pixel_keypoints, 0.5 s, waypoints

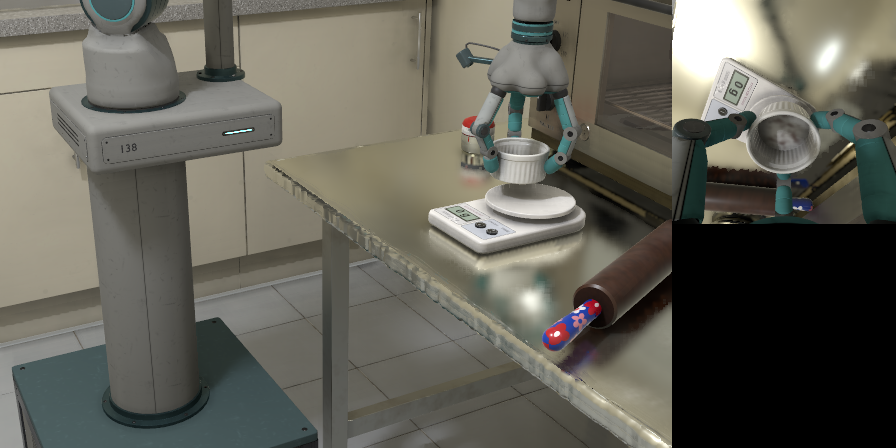R 284 -104 1439, -1 92 40, 88 -18 44, 81, tips 0 -52 179, 43 25 178, -42 24 178. Camera 569, 0 -92 -39

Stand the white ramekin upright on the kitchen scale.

R703305490672425492717412488t500517496i478487493m521488493
